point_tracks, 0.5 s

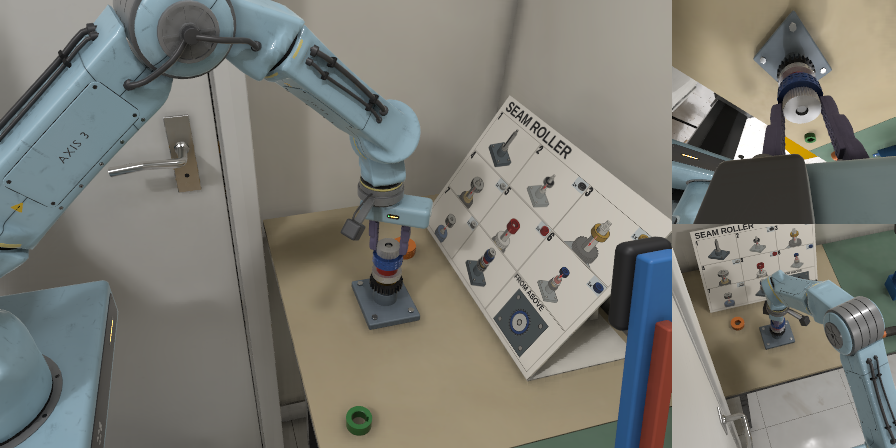R 67 29 859, 0 81 59, 96 16 -22, 36. Base. Camera 668, 0 -80 -60
0: (380.4, 176.8, 0.788)
1: (359.7, 237.9, 0.865)
2: (394.0, 243.8, 0.853)
base: (0.000, 0.000, 0.000)

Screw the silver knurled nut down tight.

0: (382.2, 173.7, 0.793)
1: (373.2, 235.2, 0.869)
2: (383.4, 240.0, 0.859)
